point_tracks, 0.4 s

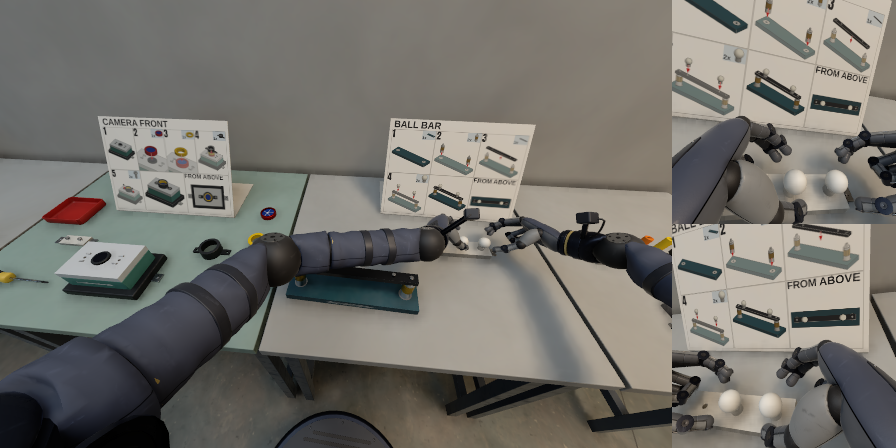R 438 42 657, -74 36 57, 19 -70 69, 52, tips 15 13 125, 24 81 126, 7 79 125, -10 40 66, -21 39 60. L 342 37 663, 78 40 49, 8 71 -70, 51, tips 15 -14 124, 24 -80 125, 7 -79 125, -10 -40 66, -21 -39 60. Camera 556, 0 -70 -71
0: (547.8, 222.5, 0.588)
1: (497.2, 248.3, 0.632)
2: (490.3, 229.0, 0.682)
3: (0.015, 0.013, 0.125)
4: (0.024, 0.081, 0.126)
5: (0.007, 0.079, 0.125)
6: (-0.010, 0.040, 0.066)
7: (-0.021, 0.039, 0.060)
10: (433.1, 218.8, 0.604)
11: (463.8, 246.1, 0.638)
12: (452.4, 227.1, 0.688)
13: (0.015, -0.014, 0.124)
14: (0.024, -0.080, 0.125)
15: (0.007, -0.079, 0.125)
16: (-0.010, -0.040, 0.066)
17: (-0.021, -0.039, 0.060)

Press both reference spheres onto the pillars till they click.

0: (538.7, 224.9, 0.599)
1: (488.9, 248.1, 0.648)
2: (483.8, 232.7, 0.687)
3: (0.015, 0.020, 0.125)
4: (0.024, 0.071, 0.126)
5: (0.007, 0.071, 0.125)
6: (-0.010, 0.040, 0.065)
10: (436.8, 221.6, 0.612)
11: (465.7, 246.4, 0.651)
12: (456.4, 231.2, 0.691)
13: (0.015, -0.020, 0.124)
14: (0.024, -0.071, 0.125)
15: (0.007, -0.071, 0.125)
17: (-0.022, -0.040, 0.059)
